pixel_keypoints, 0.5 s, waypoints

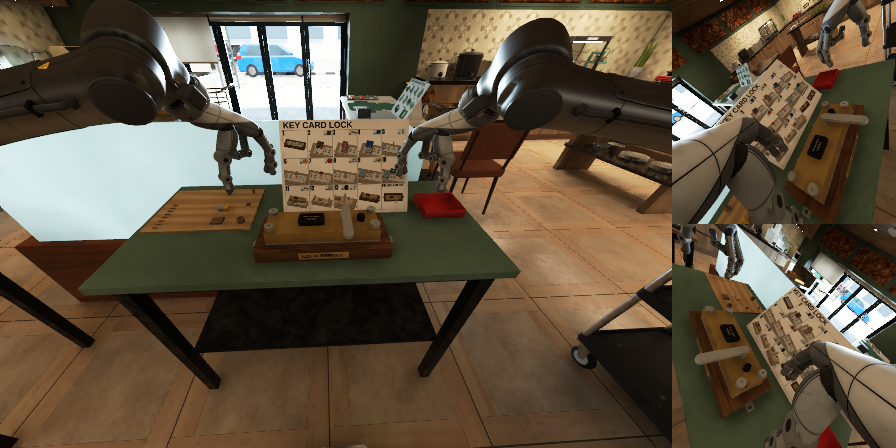R 182 -101 486, 0 79 61, -56 -51 66, 84, tips 11 2 134, 26 101 135, 6 103 135, -10 43 72. L -174 -97 458, 0 79 61, -53 52 -67, 84, tips 11 -2 134, 26 -101 135, 6 -103 135, -11 -43 72. Base. Camera 443, 0 -79 -62

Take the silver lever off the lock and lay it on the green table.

R614368597612454620585438552t504520500i500481500m500479500r500500500 L446345566440441601467428515t504480500i500519500m500521500r500500500 B500500500
